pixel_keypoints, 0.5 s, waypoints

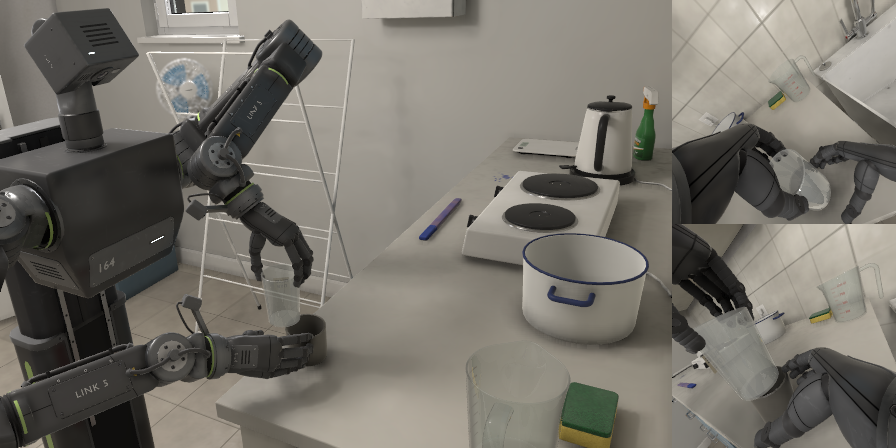R -88 184 968, 33 0 94, 94 7 -33, 74, tips 13 -2 105, 20 85 105, 4 86 105, -10 83 102, -23 82 89. L -89 83 939, 6 92 38, -94 -8 33, 52, tips 13 -7 105, 17 -71 106, 4 -72 105, -10 -67 102, -23 -69 92. Camera 586, -5 -93 -37

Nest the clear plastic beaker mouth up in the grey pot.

R435692507439663507495677506t500492498i498504499m499503500r500507500l499506497 L446459492437564490471571495t500485499i499508500m500505500r500501500
